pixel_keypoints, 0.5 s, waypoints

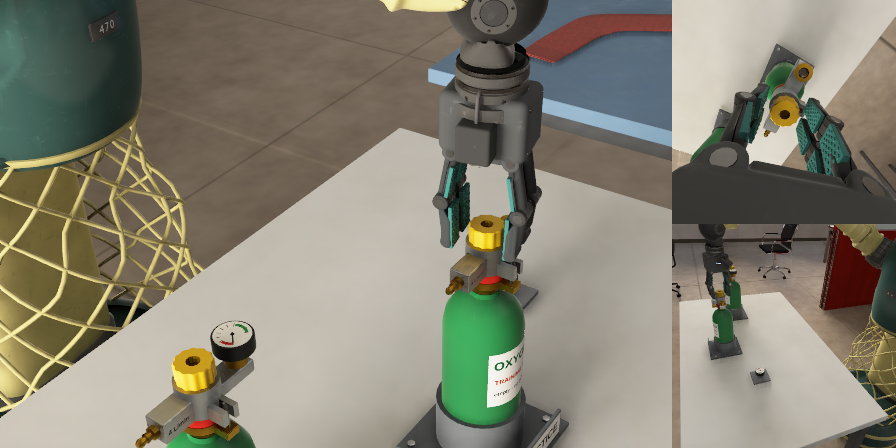R 143 2 947, 5 83 56, 90 21 -39, 48. Camera 820, -5 -83 -56

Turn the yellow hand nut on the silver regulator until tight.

R652332500627492495669507505
